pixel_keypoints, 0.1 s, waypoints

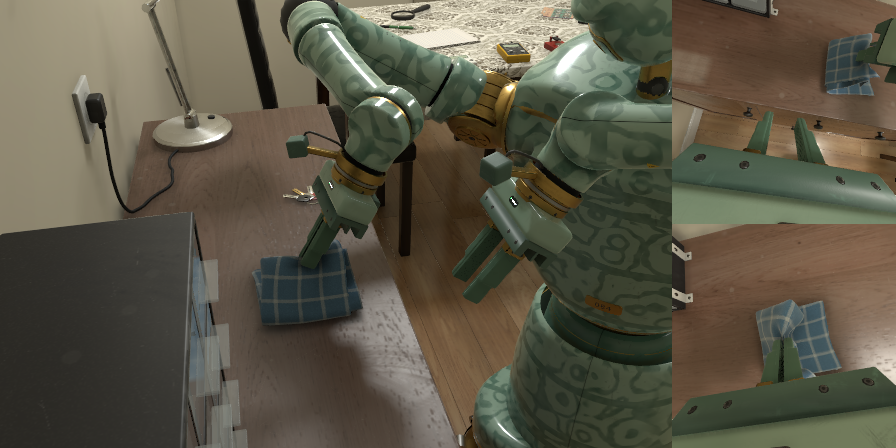R -35 43 875, -46 80 37, -24 -52 82, 3. L 155 65 748, -53 75 39, -14 -53 84, 31. Camera 1388, -4 -84 -54

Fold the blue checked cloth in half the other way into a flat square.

R511435523473547526471536521 L699464500
